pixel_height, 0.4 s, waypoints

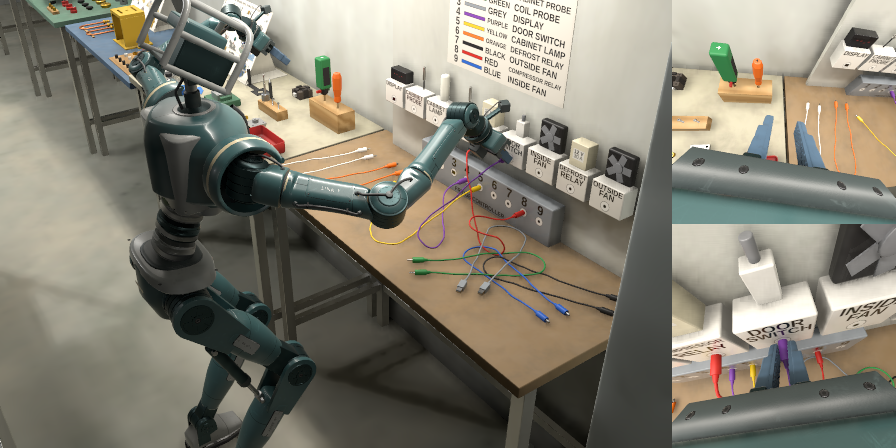R 393 822 1623, 59 72 36, 52 -1 -85, 12. L -189 718 2135, 67 70 24, 34 0 -94, 30. Base. Camera 1021, -2 53 85, 100 4 0

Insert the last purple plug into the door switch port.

R503156199500500500513 L283058303 B500500500
